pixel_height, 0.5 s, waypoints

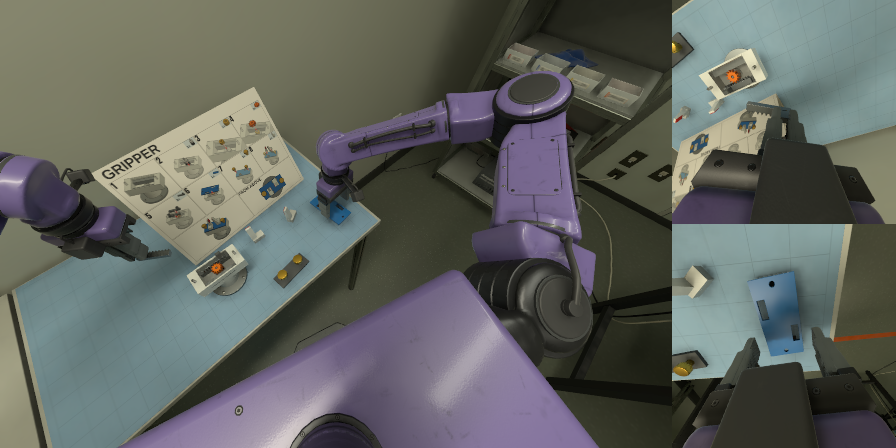R -2 575 403, 0 100 0, 66 0 75, 76. L -402 434 186, -1 100 0, -99 0 -16, 11. Camera 627, 0 86 50, 100 0 0

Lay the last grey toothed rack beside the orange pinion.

R334203052 L197270137500437499489
